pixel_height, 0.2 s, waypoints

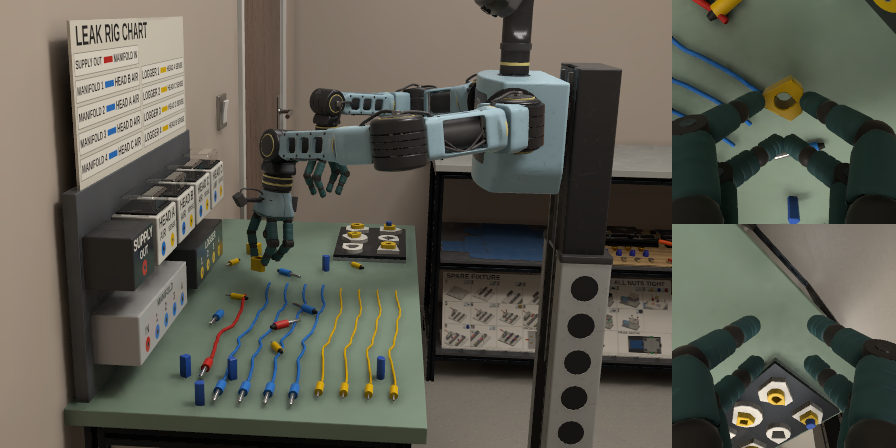R -18 448 2051, 0 100 0, 76 0 65, 34, tips 19 -25 131, 19 25 131, -19 25 131, -19 -25 131. L -128 482 1579, -12 99 -8, -55 0 83, 24, tips 19 19 130, 19 -22 131, -19 -6 126, -19 6 126. Base. Camera 542, 0 25 97, 100 -2 0

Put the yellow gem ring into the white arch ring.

R325188094500500500499t500500500i500500500m500500500r500500500 L295237082500522499485t500486495i500522492m500506497r500494497 B500500500
